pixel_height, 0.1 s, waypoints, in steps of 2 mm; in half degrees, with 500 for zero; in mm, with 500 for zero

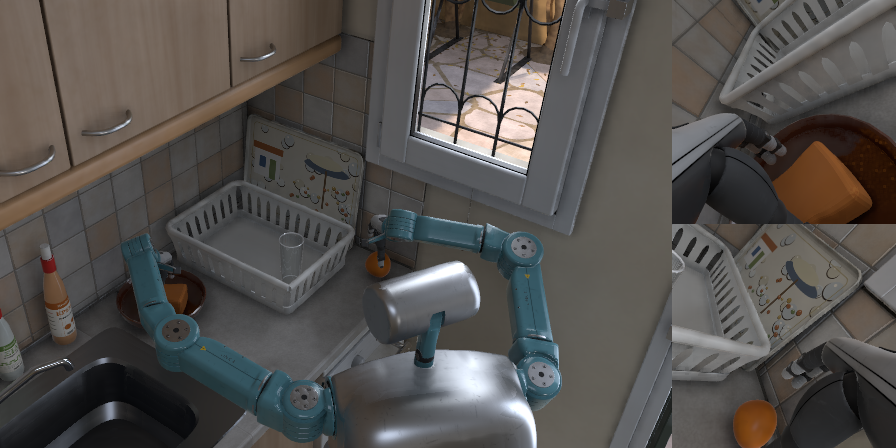R 158 1164 1558, -3 98 20, -18 -21 96, 94, tips 15 -7 124, 22 102 126, 4 101 125. L -389 1242 1460, 0 100 0, -5 0 -100, 92, tips 15 6 125, 21 -100 126, 4 -100 125. Camera 2208, 2 57 82, 100 -4 0

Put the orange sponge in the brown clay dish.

R376246522501500500499t500501500i500500500m500500500 L164280495500500500499t500499500i500500500m500500500
